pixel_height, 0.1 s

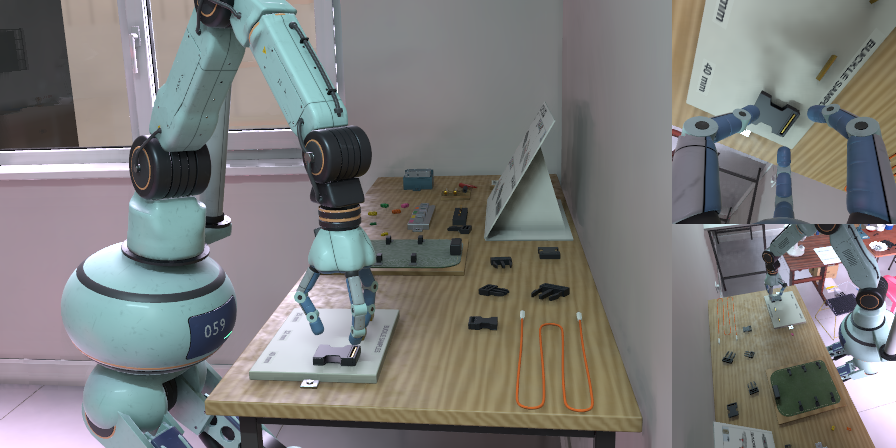R -9 420 1130, 0 100 0, 98 0 -19, 62, tips 0 -39 146, 33 19 146, -34 19 146. Base. Camera 482, -1 23 97, 100 5 0

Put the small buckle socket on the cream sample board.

R357319065500495500491t500506500i495497500m505497500
